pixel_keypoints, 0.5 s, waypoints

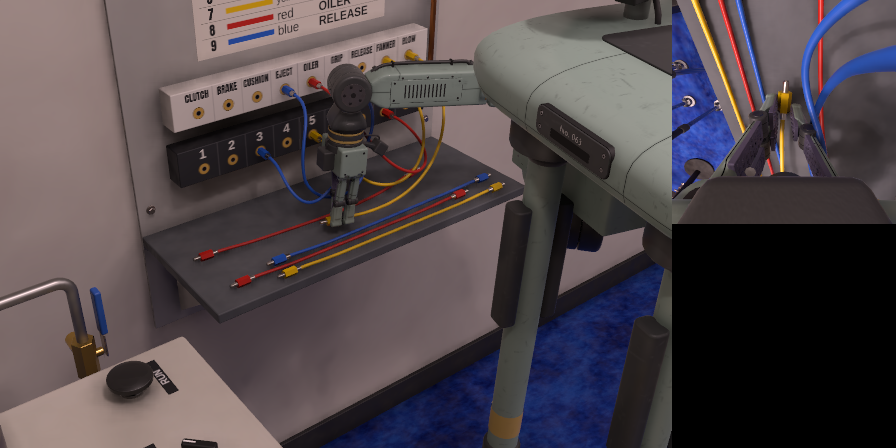R 6 -20 1546, -7 87 50, -44 -47 77, 14. Base. Camera 1637, -1 -85 -53

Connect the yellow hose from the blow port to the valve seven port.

R520396491514487496513479490 B500500500
